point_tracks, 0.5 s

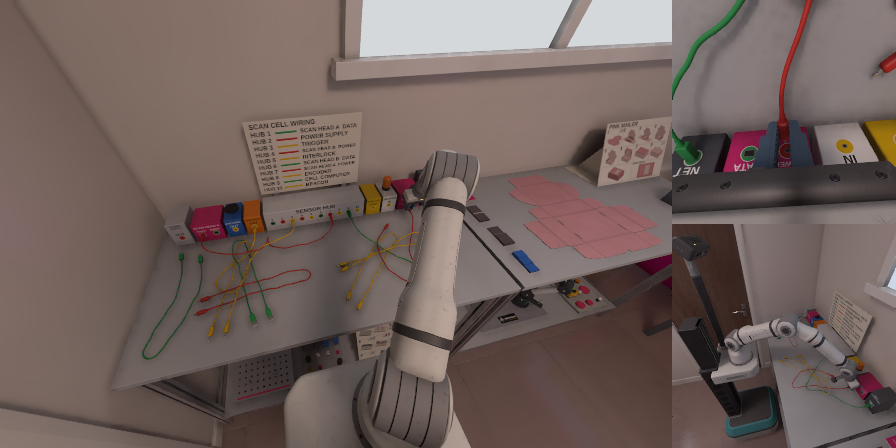R 317 -72 1045, -8 43 90, -97 16 -17, 11. Base. Camera 727, 0 -72 -70
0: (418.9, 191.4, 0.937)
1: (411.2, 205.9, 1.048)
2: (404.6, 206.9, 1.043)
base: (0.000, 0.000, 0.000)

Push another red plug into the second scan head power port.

0: (417.5, 189.9, 0.944)
1: (408.7, 204.6, 1.054)
2: (404.5, 205.3, 1.050)
